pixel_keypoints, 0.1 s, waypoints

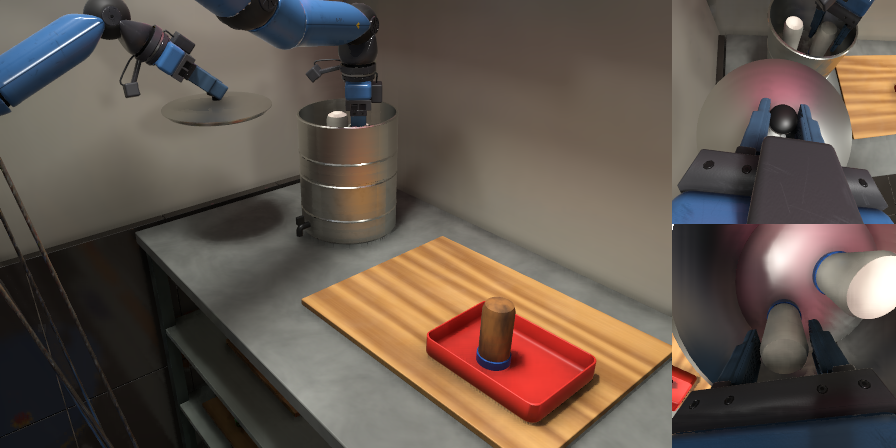R 47 -170 1233, 3 89 45, 4 -45 89, 57. L -227 -258 1162, 71 41 57, 41 41 -81, 33. Base. Camera 614, -2 -89 -45

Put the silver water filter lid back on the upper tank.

R521283499522381500522363500 L324242499381298510379293488 B500500501
